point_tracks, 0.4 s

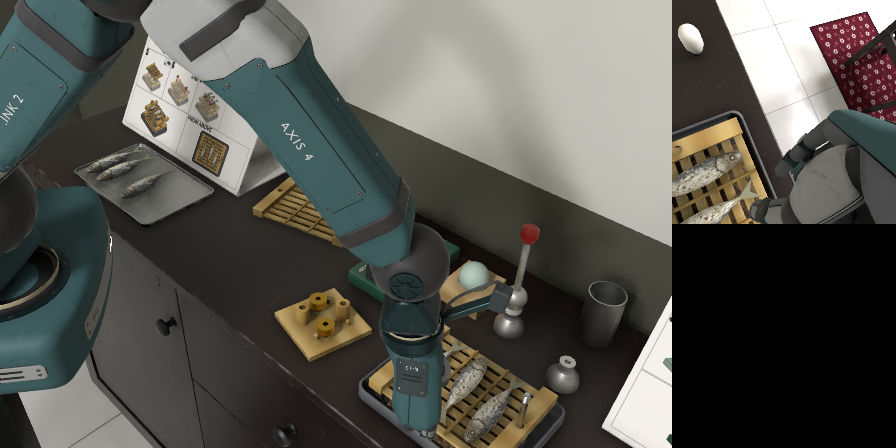R 116 207 795, 27 30 91, -21 94 -25, 18, tips 20 23 125, 16 70 126, 6 42 73. Base. Camera 1597, 1 -80 -60
0: (416.9, 390.7, 0.686)
1: (435.8, 382.0, 0.800)
2: (430.1, 414.5, 0.791)
3: (0.020, 0.023, 0.125)
4: (0.016, 0.070, 0.126)
5: (0.006, 0.042, 0.073)
base: (0.000, 0.000, 0.000)

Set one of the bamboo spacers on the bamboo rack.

0: (406.6, 370.7, 0.695)
1: (413.4, 362.5, 0.814)
2: (414.4, 395.5, 0.802)
3: (0.015, 0.023, 0.124)
4: (0.015, 0.070, 0.126)
5: (0.006, 0.043, 0.074)
